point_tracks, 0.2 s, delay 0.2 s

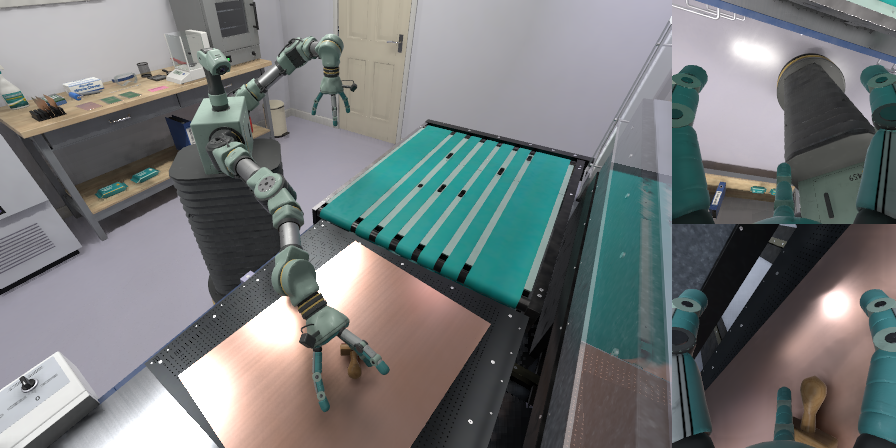R 44 303 627, 57 79 -23, -48 54 69, 142, tips 0 -82 147, 71 41 147, -71 41 147. L -15 -442 1281, 1 77 64, 15 63 -76, 142, tips 0 82 147, 71 -41 147, -71 -41 147. Camera 717, -1 -77 -64
0: (323.4, 323.6, 0.654)
1: (381.0, 366.5, 0.571)
2: (337.7, 383.6, 0.683)
3: (0.000, -0.082, 0.147)
4: (0.071, 0.041, 0.147)
5: (-0.071, 0.041, 0.147)
10: (330.7, 82.6, 1.204)
11: (334.2, 121.6, 1.219)
12: (328.7, 106.6, 1.342)
13: (0.000, 0.082, 0.147)
14: (0.071, -0.041, 0.147)
15: (-0.071, -0.041, 0.147)

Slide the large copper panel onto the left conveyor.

0: (314.2, 323.2, 0.669)
1: (362.1, 372.6, 0.577)
2: (324.1, 383.0, 0.697)
5: (-0.071, 0.041, 0.146)
10: (330.8, 82.6, 1.205)
11: (334.4, 121.5, 1.220)
12: (328.8, 106.6, 1.343)
